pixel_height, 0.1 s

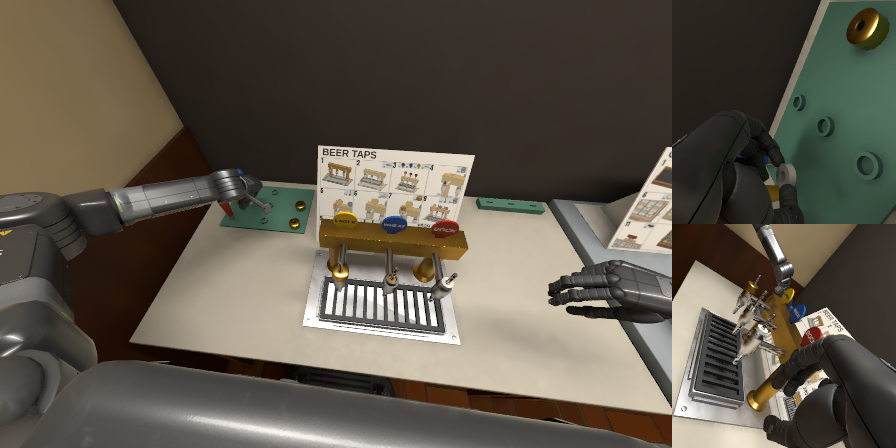R 413 407 129, -36 91 18, -82 -40 41, 26, tips 15 26 124, 24 67 126, 7 68 126, -10 40 66, -21 39 60. L -296 560 522, -42 90 14, -35 -2 -94, 10, tips 17 -29 107, 18 -63 108, 6 -44 68, -10 -42 60, -21 -41 54. Base. Head 7 52. Camera 629, 0 80 60, 100 0 0

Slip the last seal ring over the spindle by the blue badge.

R566303222500500500501t500499500i500499500m500500500r500500500l500500500 L251195105500508500498t499499500i501503498m500500500r500500500l500500500 E499500
